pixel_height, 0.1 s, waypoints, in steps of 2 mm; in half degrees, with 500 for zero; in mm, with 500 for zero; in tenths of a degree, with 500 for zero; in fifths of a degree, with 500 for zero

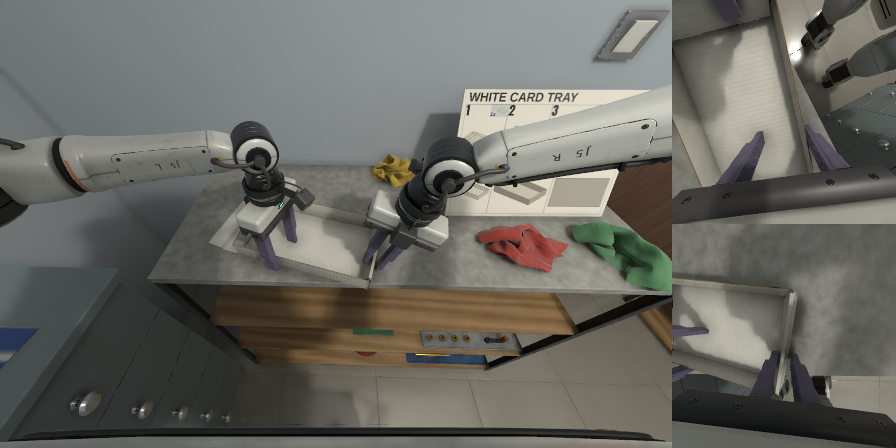R 83 426 273, -24 97 8, 93 26 -28, 24. L -123 441 308, -1 100 -2, -37 -2 -93, 73. Base. Head 0 49. Camera 1351, 0 75 66, 100 0 0

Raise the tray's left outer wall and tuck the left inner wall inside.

R373259461498500493503 L281252451499499501501 B500500500 E501500
